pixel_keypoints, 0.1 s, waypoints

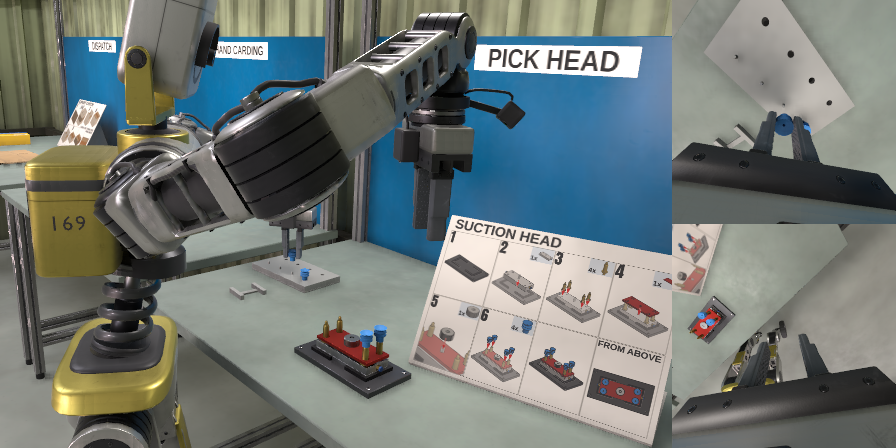R 111 0 713, -3 96 27, 20 27 -94, 40. L -110 74 1516, -3 96 27, 98 9 -20, 22. Base. Camera 563, 3 -96 -27

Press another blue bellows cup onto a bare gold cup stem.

R599348500583489500600510500 L465468410469543414461542411 B499500500
